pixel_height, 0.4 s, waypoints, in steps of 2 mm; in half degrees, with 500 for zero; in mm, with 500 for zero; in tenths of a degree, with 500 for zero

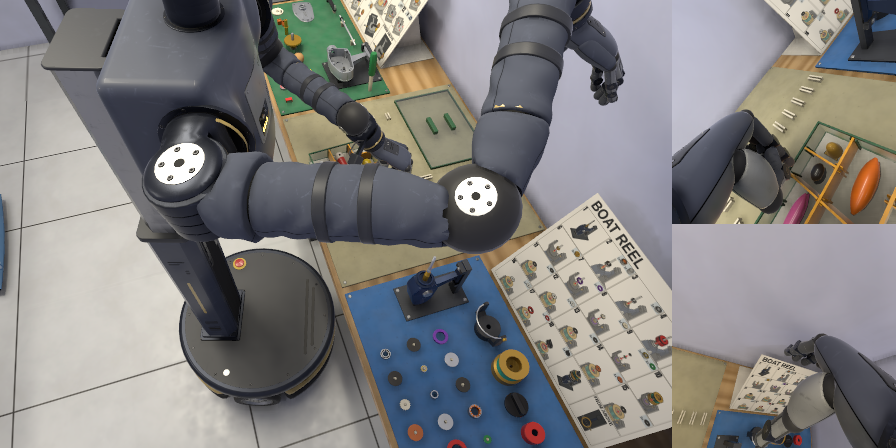R 362 481 556, 0 100 0, 100 0 0, 96, tips 15 -12 123, 21 106 124, 4 106 125, -13 107 122, -28 104 102. L 171 929 699, 7 100 -4, -98 7 16, 0, tips 21 -44 80, 17 -48 125, 6 -43 75, -10 -40 67, -22 -39 60. Base. Camera 1764, 2 85 53, 100 -3 0

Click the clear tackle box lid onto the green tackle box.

R560085641t500500500 L393191413500499477500t500500500i500500500m500500500r500500500l500500500 B500500500
